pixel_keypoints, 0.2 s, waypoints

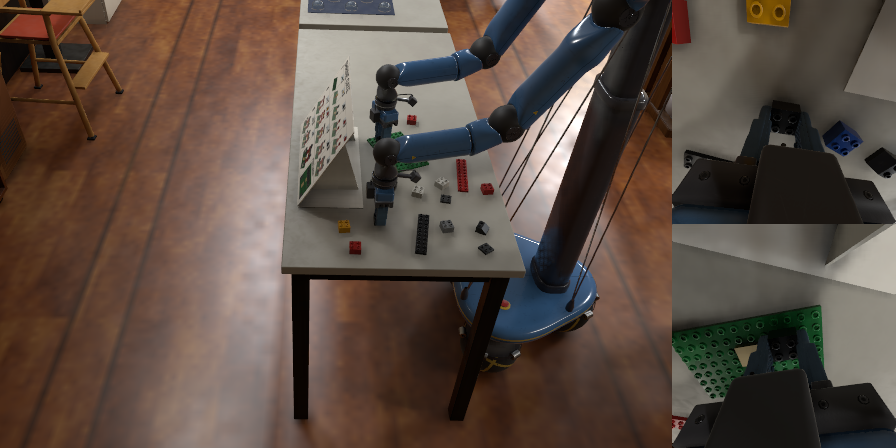R 151 -278 2047, -3 74 68, -40 -63 67, 30. L 125 -21 1781, -4 74 67, -3 -67 74, 30. Base. Camera 1203, 4 -74 -67

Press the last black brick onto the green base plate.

R548324500546373505544369495 L547438500542484494544491506 B500500500
